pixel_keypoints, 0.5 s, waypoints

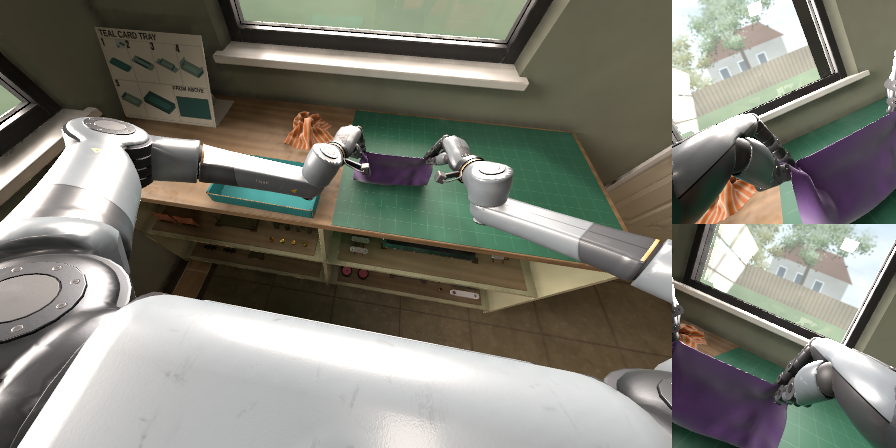R 273 -191 653, -23 -1 97, 15 -99 3, 0, tips 15 39 125, 24 52 125, 6 52 127, -13 48 121. L 74 -219 671, 38 8 92, -15 99 -2, 0, tips 14 -39 124, 24 -49 125, 6 -50 125, -13 -47 121. Base. Head 10 60. Camera 1417, 0 -50 -87

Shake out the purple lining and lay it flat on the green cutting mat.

R619409518589428516590418515t503523492i499490496m500492496r500500500 L508392517521417516522407515t504483494i499509496m500505497r500500500 B500500500 E499500
